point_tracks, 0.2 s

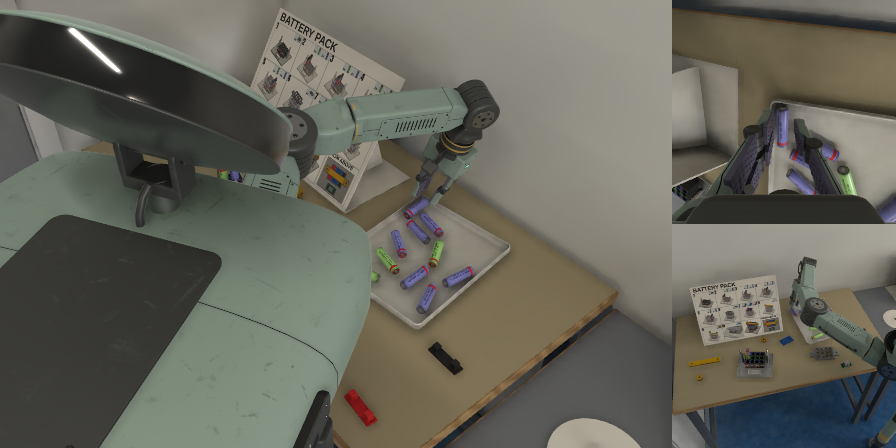R 192 -66 1386, -23 59 78, 72 64 -27, 25. Base. Camera 925, 0 -75 -67
0: (448.9, 151.8, 1.293)
1: (419.7, 183.9, 1.392)
2: (436.4, 197.7, 1.380)
base: (0.000, 0.000, 0.000)

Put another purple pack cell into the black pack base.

0: (446.8, 153.2, 1.297)
1: (418.0, 185.0, 1.397)
2: (434.6, 198.8, 1.384)
